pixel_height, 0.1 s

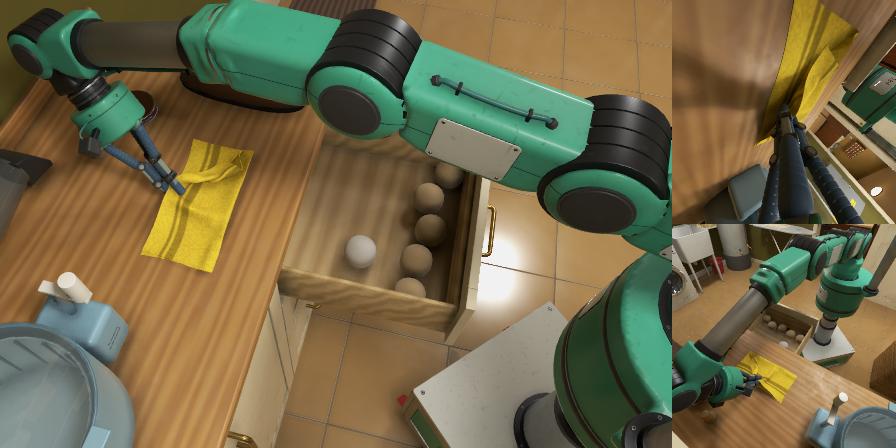R -269 812 538, 50 80 -33, 69 -14 71, 4. Camera 1062, 2 86 50, 100 -2 0

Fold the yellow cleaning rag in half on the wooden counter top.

R173188251500500500511
